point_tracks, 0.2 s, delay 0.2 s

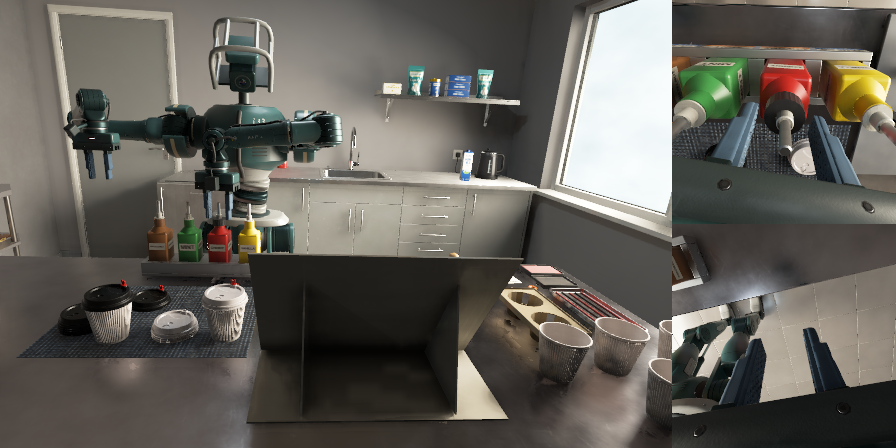R -691 -144 1146, -5 96 27, -100 -3 -8, 36. L -333 -27 1108, -4 96 27, 99 8 -12, 47. Base. Camera 467, 5 -96 -27
0: (94.6, 131.9, 1.113)
1: (109.4, 174.1, 1.149)
2: (89.6, 173.4, 1.144)
10: (216.1, 171.4, 1.076)
11: (229.0, 214.5, 1.104)
12: (206.4, 212.7, 1.112)
base: (0.000, 0.000, 0.000)

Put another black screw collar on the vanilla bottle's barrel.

0: (94.6, 131.8, 1.113)
1: (109.4, 174.1, 1.149)
2: (89.6, 173.4, 1.144)
10: (217.8, 150.8, 1.053)
11: (233.1, 195.2, 1.087)
12: (204.7, 193.6, 1.085)
